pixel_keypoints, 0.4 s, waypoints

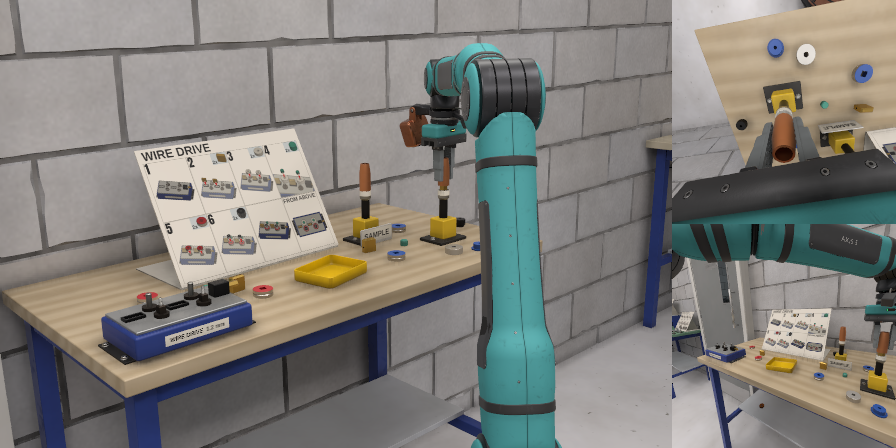R 252 -115 1808, 2 97 25, -71 19 -68, 26. Camera 517, -3 -97 -26

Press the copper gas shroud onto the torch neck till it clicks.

R607356501608431496603433506
